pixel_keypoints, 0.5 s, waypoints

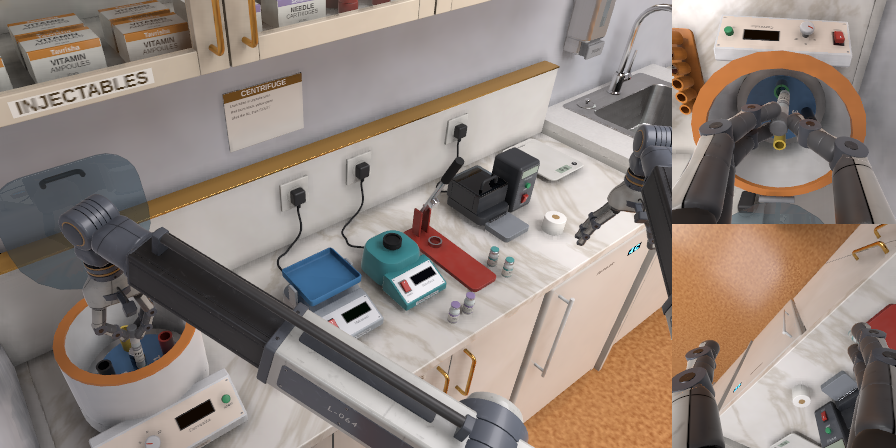R 614 35 1210, 0 78 62, -99 -10 13, 126, tips 0 -75 146, 12 74 147, -12 74 147. L -362 188 971, 1 78 62, -81 37 -45, 7, tips 0 11 145, 12 -11 146, -12 -15 147. Camera 1000, 0 -78 -62

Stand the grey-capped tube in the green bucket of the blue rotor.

R795456500812527500742517500 L276603511292673517302665513t500482491i500511496m500516494
